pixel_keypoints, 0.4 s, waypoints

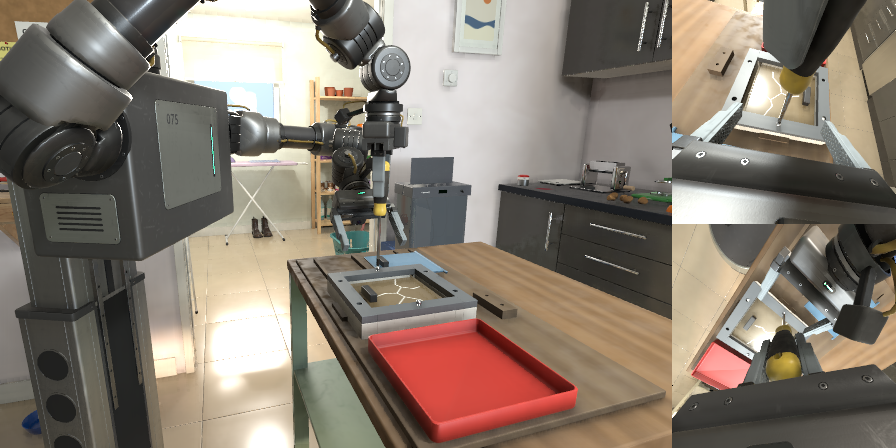R 84 -66 728, 0 97 23, 33 -22 92, 33. L 75 33 767, 24 77 -59, -95 7 -29, 110. Base. Camera 1216, 0 -97 -23

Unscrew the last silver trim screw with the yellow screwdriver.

R545347498538446528549445470 L520457500 B500500500
